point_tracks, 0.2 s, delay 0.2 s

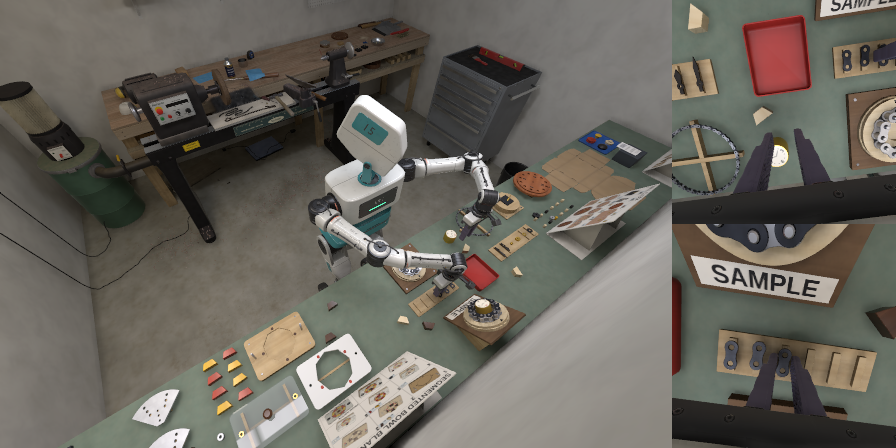R 462 305 1286, 1 61 79, -84 43 -33, 21. L 600 54 1328, 0 61 79, -84 43 -33, 32. Base. Camera 2095, -1 -61 -79
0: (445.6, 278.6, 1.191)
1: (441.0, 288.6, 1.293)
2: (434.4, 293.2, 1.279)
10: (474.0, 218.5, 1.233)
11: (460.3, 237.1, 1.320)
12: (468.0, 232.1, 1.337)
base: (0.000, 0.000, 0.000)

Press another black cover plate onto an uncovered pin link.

0: (446.1, 277.8, 1.186)
1: (439.7, 289.1, 1.284)
2: (436.5, 291.4, 1.277)
